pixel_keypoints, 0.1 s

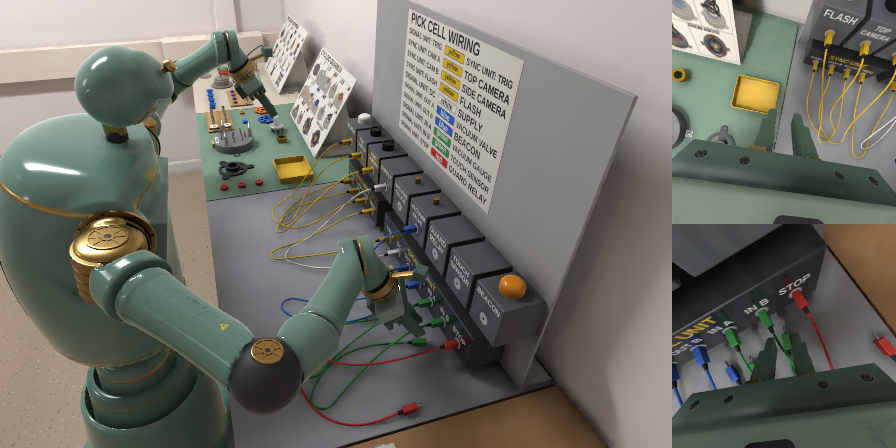R 159 200 890, 59 66 47, -1 59 -81, 22. L -183 -322 1278, 48 62 62, 28 56 -78, 22. Camera 742, 0 -81 -58

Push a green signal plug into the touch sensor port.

R546594501577636501579660501 L410278500436334500434326500
